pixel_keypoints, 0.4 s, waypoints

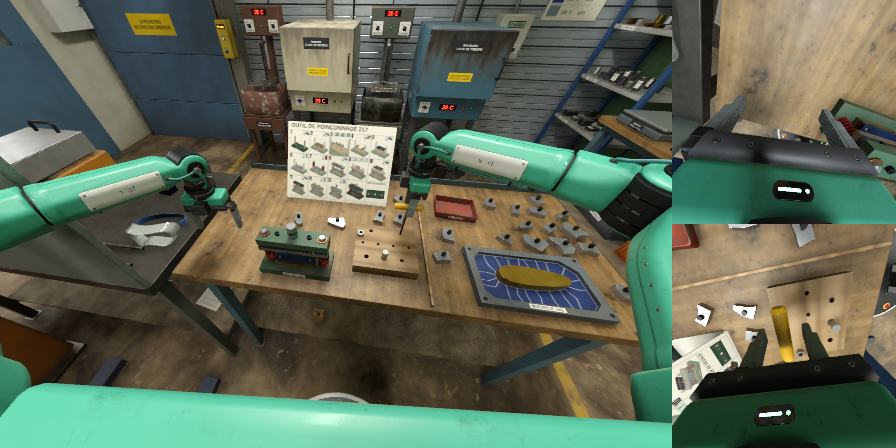R 223 -53 684, 0 70 71, -15 70 -70, 52. L -361 0 697, 1 70 72, 100 -2 1, 110. Base. Head 3 46. Camera 617, 0 -70 -72

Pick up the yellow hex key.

R576451574567486557568504573 L367453501 B500500500 E500500
